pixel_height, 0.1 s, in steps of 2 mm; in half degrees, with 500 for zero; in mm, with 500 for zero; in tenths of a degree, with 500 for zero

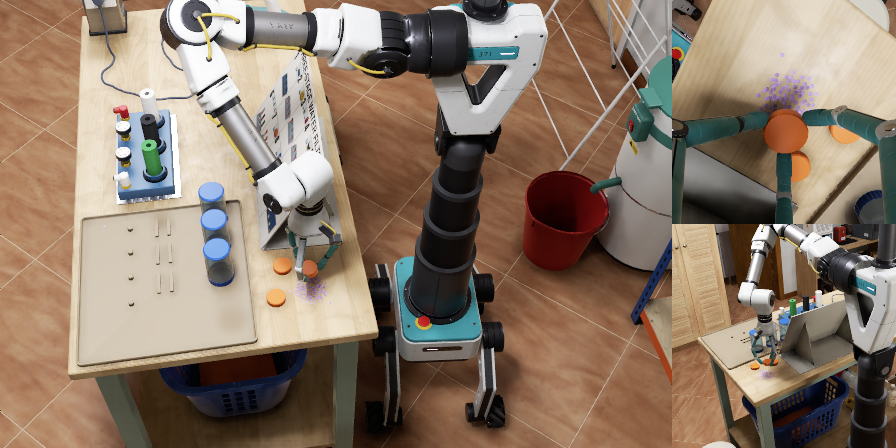R -46 1491 1061, -1 100 -4, -98 -2 -21, 37, tips 0 -23 199, 22 13 199, -23 13 199. Base. Camera 2414, 1 78 62, 100 -1 0

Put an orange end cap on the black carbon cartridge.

R282260485501520499486t500509498i488492496m512492496 B500500500
